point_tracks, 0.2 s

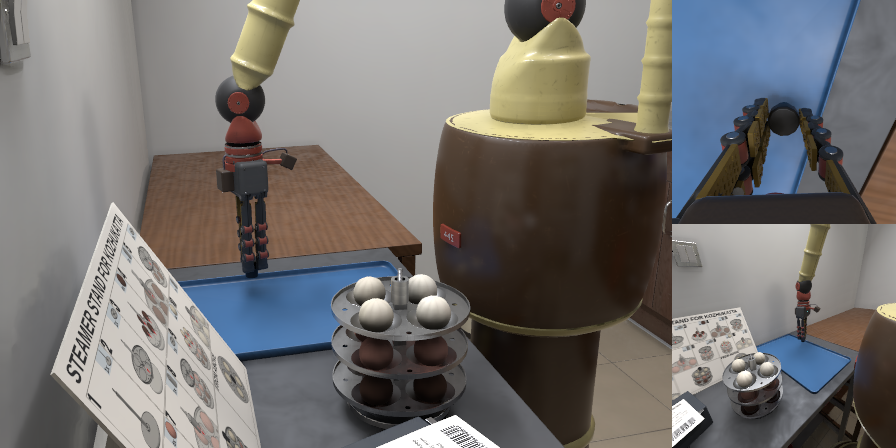R -154 57 1178, 2 95 31, -47 -26 84, 32. Camera 490, -2 -95 -31
0: (245.1, 190.2, 1.141)
1: (254.5, 259.2, 1.156)
2: (244.1, 250.5, 1.200)

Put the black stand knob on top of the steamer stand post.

0: (250.4, 169.3, 1.105)
1: (257.6, 238.1, 1.134)
2: (251.7, 235.2, 1.149)
